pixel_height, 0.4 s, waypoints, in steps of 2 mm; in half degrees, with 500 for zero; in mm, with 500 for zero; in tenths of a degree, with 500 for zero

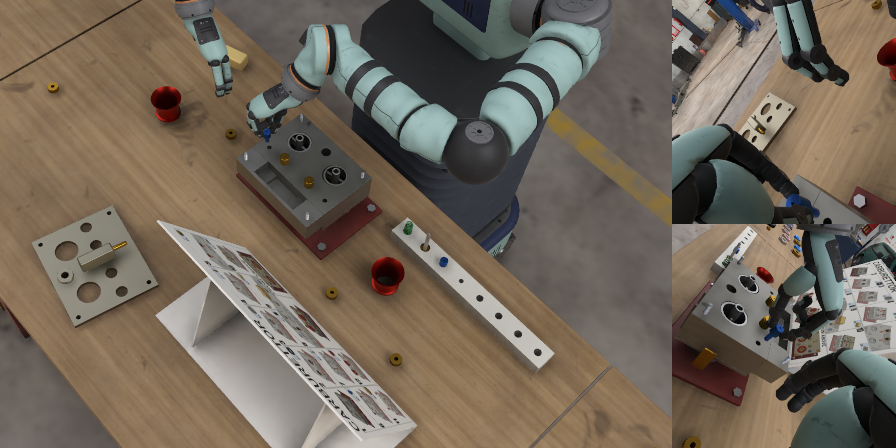R -131 1177 977, 1 100 0, 38 0 -92, 54, tips 13 6 105, 18 73 105, 3 72 105. L -43 1196 879, 0 100 0, 92 0 39, 2, tips 14 -29 104, 13 -50 105, 5 -38 52. Base. Camera 2143, 5 86 50, 100 -6 0

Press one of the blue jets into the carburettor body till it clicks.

R217074483500500500501t500500500i500500500m500500500 L266131472500500500498t501489497i502510497m500500501 B500500500
